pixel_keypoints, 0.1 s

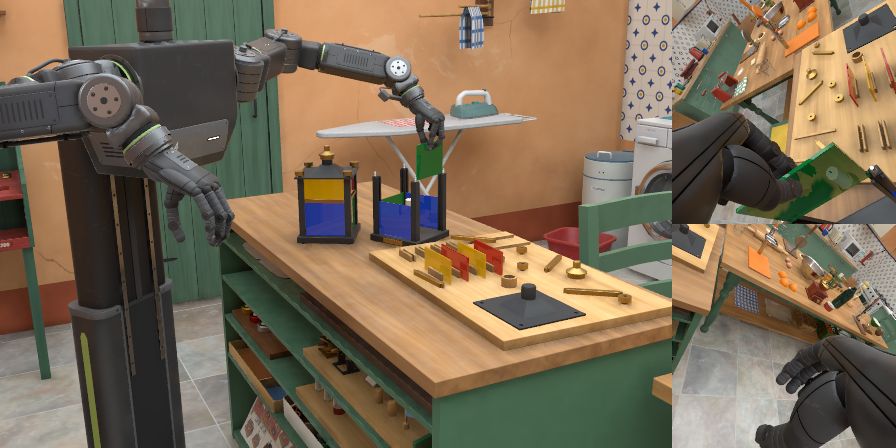R -180 14 998, 3 96 26, 98 2 -17, 40, tips 13 13 104, 18 66 105, 3 66 106, -10 66 102, -23 68 92. L 232 -194 1890, 5 96 28, -83 -12 55, 0, tips 12 -32 105, 19 -43 106, 5 -45 105, -9 -35 47, -18 -36 43. Base. Camera 572, -3 -96 -26

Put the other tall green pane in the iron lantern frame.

R356379500340514500386515500t500500500i500500500m500500500r500501500l500500500 L591315501587386502596388500t504486495i500505498m500505497r500500500l500500500 B500500500
